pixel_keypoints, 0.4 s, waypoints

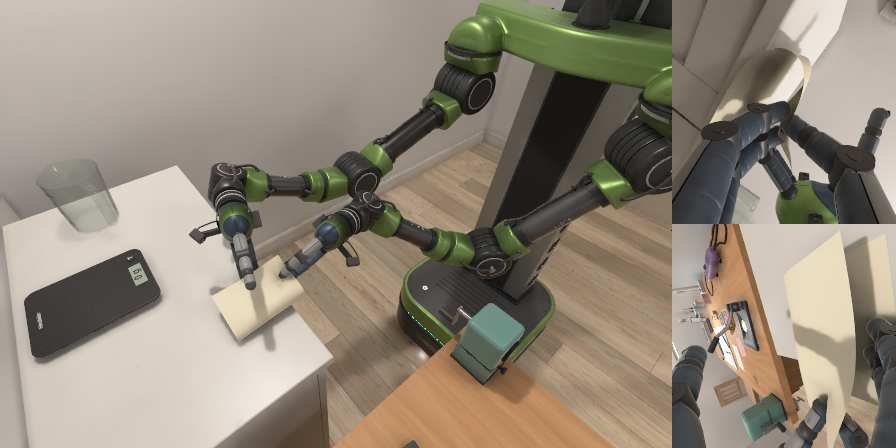R -155 110 635, 29 94 -17, -20 23 95, 126, tips 0 -75 146, 12 74 147, -12 74 146. L -97 94 687, -74 63 -22, 8 -24 -97, 0, tips 0 6 147, 12 -3 148, -12 -4 148. Camera 1366, -1 -73 -68

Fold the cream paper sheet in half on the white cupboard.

R400497503413585502416593502t500500500i500502499m500503499 L491518516447577535452581530t500493497i500506497m500507497
